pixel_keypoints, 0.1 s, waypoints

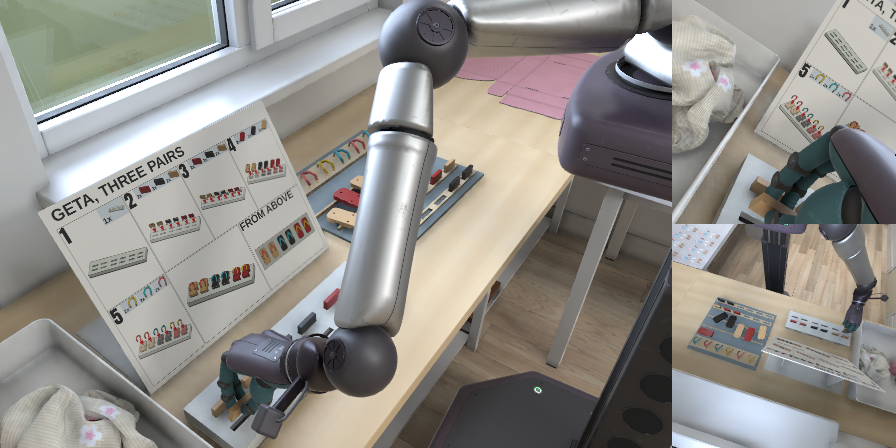R -124 232 740, -26 73 63, -76 -56 33, 3, tips 15 37 124, 24 55 126, 6 55 126, -10 43 56, -22 42 51. Base. Camera 703, 0 -79 -61

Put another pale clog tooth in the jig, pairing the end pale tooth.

R421690505409777505400762503t501512496i498495498m500495497r501500500l501499501 B500500500
